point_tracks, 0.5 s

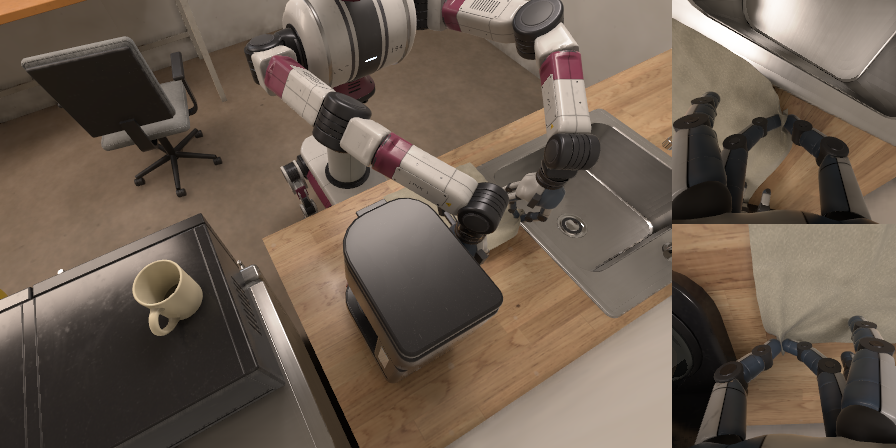R 276 92 810, 5 52 86, 89 -42 20, 0, tips 0 -12 144, 23 78 145, 0 5 146, -23 78 145. L 473 -22 866, 5 51 86, 77 53 -36, 0, tips 0 8 145, 23 -78 145, 0 -9 147, -23 -89 140. Camera 1723, -5 -51 -86
0: (464.5, 237.7, 0.707)
1: (447.2, 263.6, 0.808)
2: (454.0, 259.9, 0.812)
3: (0.000, -0.012, 0.144)
4: (0.023, 0.078, 0.145)
5: (0.000, 0.005, 0.146)
6: (-0.023, 0.078, 0.145)
10: (542.5, 186.0, 0.764)
11: (524.1, 216.5, 0.863)
12: (516.5, 212.5, 0.870)
13: (0.000, 0.008, 0.145)
14: (0.023, -0.078, 0.145)
15: (0.000, -0.009, 0.147)
16: (-0.023, -0.089, 0.140)

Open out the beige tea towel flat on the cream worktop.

0: (461.0, 249.8, 0.730)
1: (444.9, 273.3, 0.831)
2: (451.5, 269.6, 0.835)
3: (0.000, 0.004, 0.137)
4: (0.023, 0.079, 0.145)
5: (0.000, -0.019, 0.133)
6: (-0.023, 0.077, 0.145)
10: (538.3, 199.8, 0.786)
11: (521.2, 227.8, 0.886)
12: (513.6, 224.1, 0.892)
13: (0.000, -0.009, 0.137)
15: (0.000, 0.016, 0.134)
